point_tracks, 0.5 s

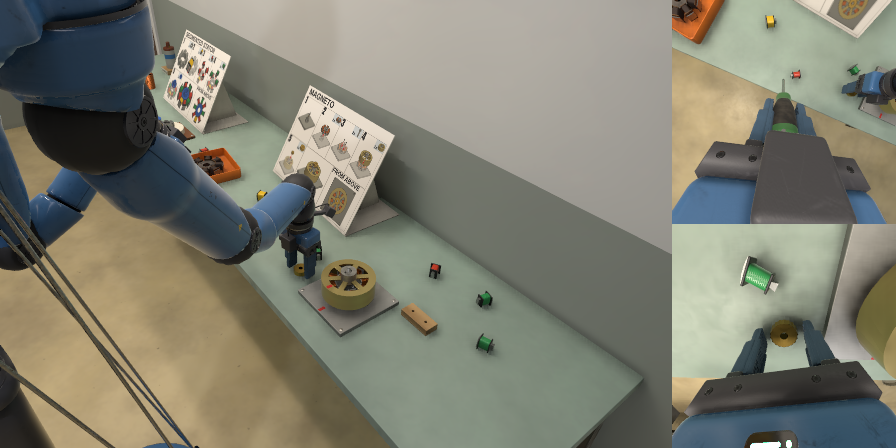R -87 106 1240, -1 81 59, 74 40 -54, 52. L -341 -123 1177, 33 46 82, 76 38 -52, 30. Base. Camera 836, 1 -81 -59
0: (298.2, 226.7, 1.170)
1: (289.7, 259.4, 1.260)
2: (310.1, 272.3, 1.221)
10: (158.0, 140.2, 1.078)
11: (196.3, 174.2, 1.164)
12: (183.3, 167.2, 1.190)
base: (0.000, 0.000, 0.000)

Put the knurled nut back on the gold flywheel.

0: (298.5, 229.1, 1.174)
1: (295.6, 265.1, 1.253)
2: (304.6, 270.9, 1.236)
10: (158.0, 140.1, 1.078)
11: (192.5, 172.0, 1.172)
12: (187.1, 169.2, 1.182)
